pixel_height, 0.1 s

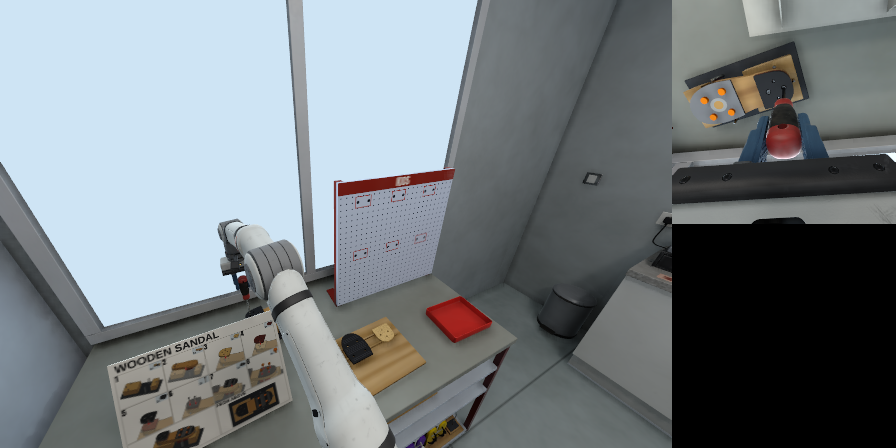R -341 564 657, -1 100 0, -91 0 -41, 31. Base. Camera 843, 0 43 90, 100 0 0

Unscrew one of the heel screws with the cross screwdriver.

R243284277500500499491
